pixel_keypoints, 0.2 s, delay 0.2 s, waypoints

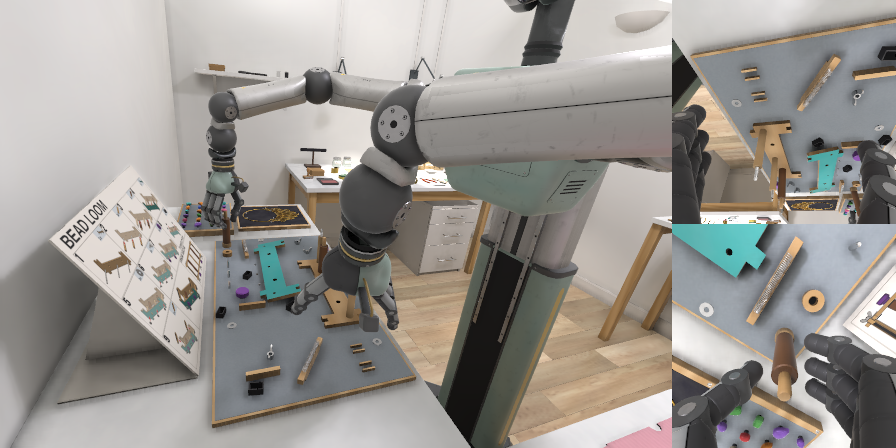R -322 -13 935, -8 93 37, -52 27 -81, 36, tips 0 -28 145, 23 26 146, 0 26 146, -23 26 147. L 15 133 507, -12 69 71, -99 -5 -11, 126, tips 0 76 145, 23 -74 147, 0 -74 147, -23 -74 147. Camera 456, 9 -93 -37

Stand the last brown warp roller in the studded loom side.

R388439505398493508381502501t500500500i500500500m500500500r500500500 L521555501462622500553625501
